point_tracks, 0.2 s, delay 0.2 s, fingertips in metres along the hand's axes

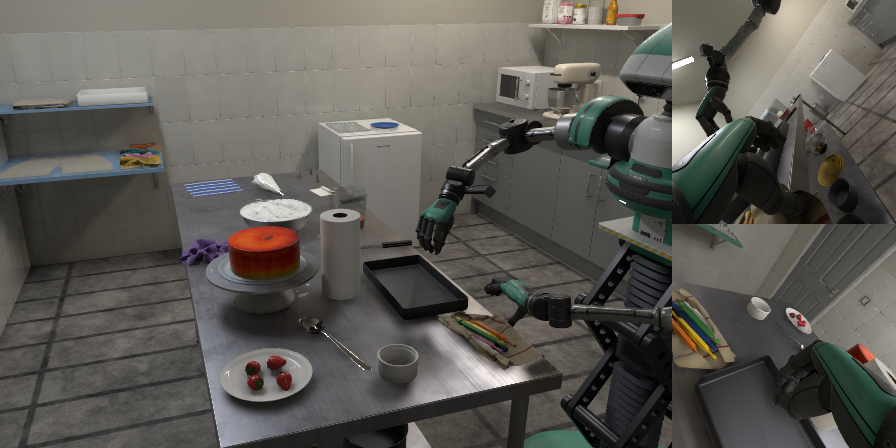R 273 67 1590, -12 98 18, -62 7 -78, 3, tips 15 38 124, 21 56 125, 4 56 125, -13 56 122, -28 58 109. L 434 219 1537, -37 55 75, 13 83 -54, 76, tips 15 -1 124, 21 -92 126, 4 -92 126, -12 -93 121, -28 -94 108. Base. Camera 1594, -1 -94 -34
0: (442.6, 204.2, 1.568)
1: (438.0, 247.3, 1.599)
2: (433.9, 248.2, 1.581)
3 thumb: (0.015, 0.038, 0.124)
4 index: (0.021, 0.056, 0.125)
5 middle: (0.004, 0.056, 0.125)
6 ring: (-0.013, 0.056, 0.122)
7 little: (-0.028, 0.058, 0.109)
10: (529.4, 285.0, 1.447)
11: (506.2, 323.5, 1.511)
12: (495.8, 290.2, 1.563)
13 thumb: (0.015, -0.001, 0.124)
14 index: (0.021, -0.092, 0.126)
15 middle: (0.004, -0.092, 0.126)
16 ring: (-0.012, -0.093, 0.121)
17 little: (-0.028, -0.094, 0.108)
base: (0.000, 0.000, 0.000)

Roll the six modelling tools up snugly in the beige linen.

0: (442.6, 204.3, 1.568)
1: (438.0, 247.4, 1.599)
2: (433.9, 248.3, 1.581)
3 thumb: (0.015, 0.039, 0.124)
7 little: (-0.028, 0.059, 0.109)
10: (526.0, 279.4, 1.459)
11: (503.0, 317.7, 1.522)
12: (492.9, 285.1, 1.574)
14 index: (0.021, -0.092, 0.125)
17 little: (-0.028, -0.094, 0.107)
